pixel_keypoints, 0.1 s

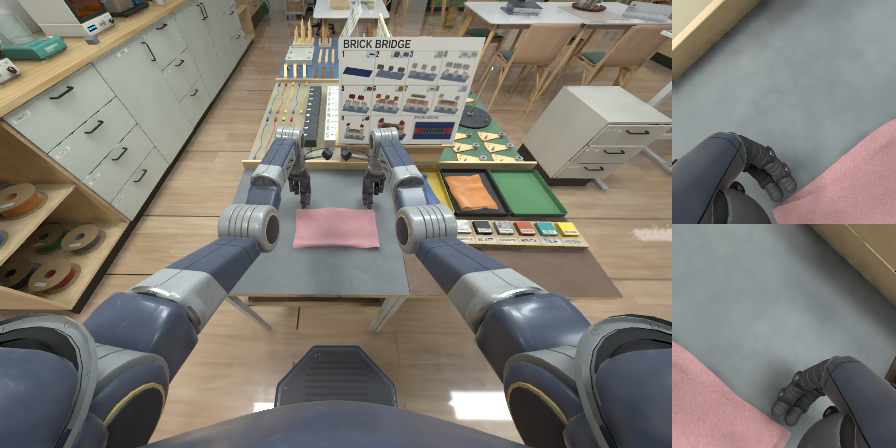R 114 -73 793, 0 94 34, 0 -34 94, 30, tips 15 24 124, 23 69 125, 6 69 125, -10 40 66, -21 39 60. L -111 -75 791, 0 94 34, 0 34 -94, 31, tips 15 -24 125, 23 -70 125, 6 -70 125, -10 -40 66, -21 -40 58. Base. Head 0 54. Camera 643, 0 -58 -82

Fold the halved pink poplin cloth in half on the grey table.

R533410486532466487530460487t500500500i500501500m500500500r500500499l500500500 L466410487467465494469460482t500500500i500500500m500500500r500500500l500500502 B500500500
